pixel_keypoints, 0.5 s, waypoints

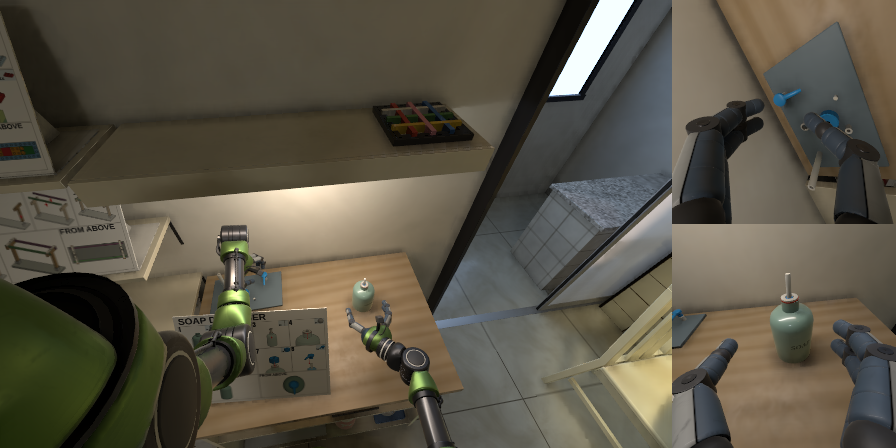R 103 284 912, -15 -46 88, 99 -11 12, 105, tips 0 -62 146, 12 61 147, -12 61 147. L -295 180 1006, 16 36 92, -40 88 -27, 44, tips 0 31 146, 12 -30 147, -12 -30 147. Base. Camera 970, 0 -71 -71

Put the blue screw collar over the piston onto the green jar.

R540662525511624524550616523t500500500i500501500m500501500 L394561527401591511414580506t500501500i500501500m500500500 B500500500
